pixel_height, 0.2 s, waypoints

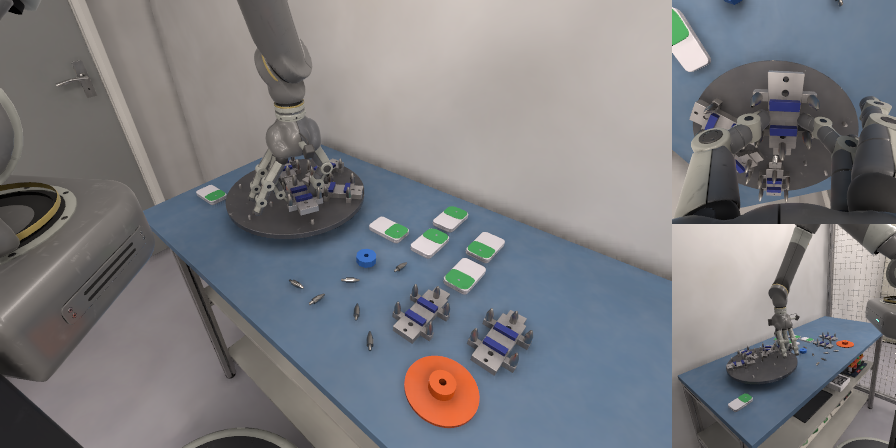R -101 439 701, 0 100 0, -93 0 -36, 36, tips 0 -31 175, 30 105 172, 0 28 177, -30 104 172. Base. Camera 556, -3 61 79, 100 5 0

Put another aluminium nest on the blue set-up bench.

R280183130500493500485t500515495i500495503m500478492r500494503
